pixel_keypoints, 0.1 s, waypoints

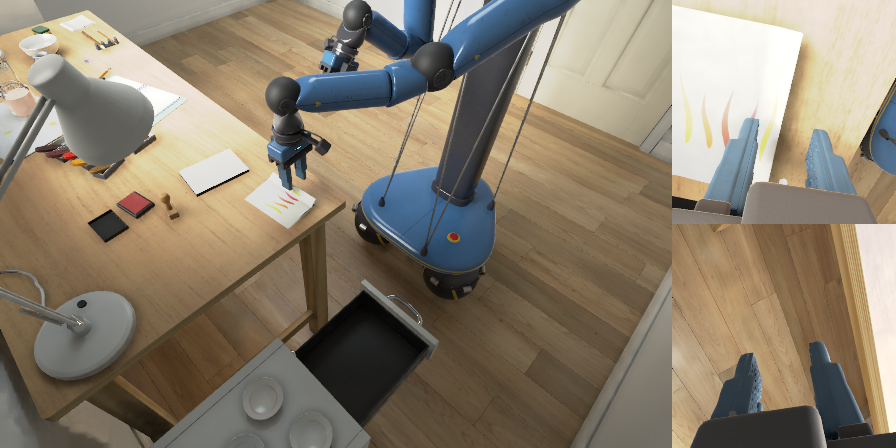R -27 -343 1077, -36 82 45, -71 7 -70, 38. L -102 -110 938, 0 64 77, 64 -59 49, 37. Camera 924, 0 -64 -77

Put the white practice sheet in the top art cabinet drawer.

R505251500 L454384520466432518450451519
